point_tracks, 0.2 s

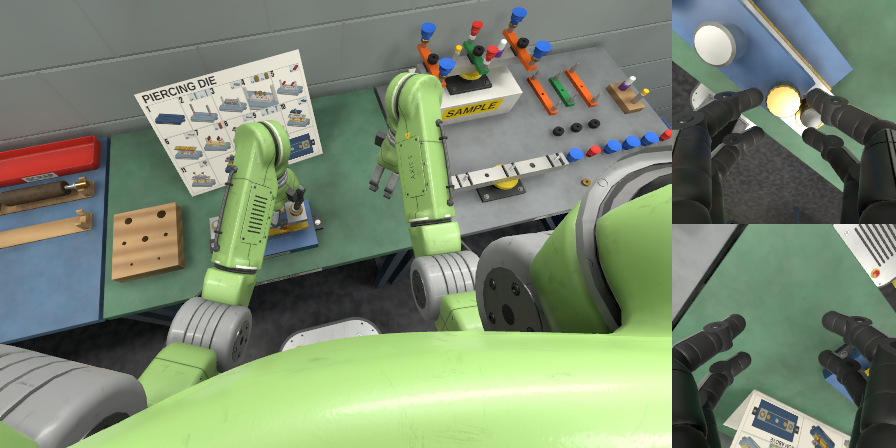R 130 -112 760, 0 38 92, -51 79 -33, 60, tips 18 -38 146, 18 38 147, -18 38 147, -18 -38 147. L -125 -33 762, 0 39 92, 55 -77 33, 34, tips 19 25 147, 18 -25 147, -18 -25 146, -18 25 146. Base. Head -13 67. Camera 847, 0 -39 -92
0: (398.1, 146.4, 0.649)
1: (396.5, 164.4, 0.774)
2: (381.3, 189.3, 0.747)
3: (0.018, -0.038, 0.146)
4: (0.018, 0.038, 0.147)
5: (-0.018, 0.038, 0.147)
6: (-0.018, -0.038, 0.147)
10: (274.8, 184.4, 0.651)
11: (289.9, 200.9, 0.771)
12: (276.5, 217.8, 0.753)
13: (0.019, 0.025, 0.147)
14: (0.018, -0.025, 0.147)
15: (-0.018, -0.025, 0.146)
16: (-0.018, 0.025, 0.146)
base: (0.000, 0.000, 0.000)
head: (-0.234, 1.171)

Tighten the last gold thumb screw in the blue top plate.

0: (398.1, 146.4, 0.650)
1: (396.6, 164.3, 0.774)
2: (381.3, 189.3, 0.747)
5: (-0.018, 0.039, 0.147)
6: (-0.018, -0.039, 0.147)
10: (271.1, 179.9, 0.633)
11: (287.3, 197.5, 0.753)
12: (273.4, 214.8, 0.735)
14: (0.018, -0.025, 0.146)
head: (-0.234, 1.170)
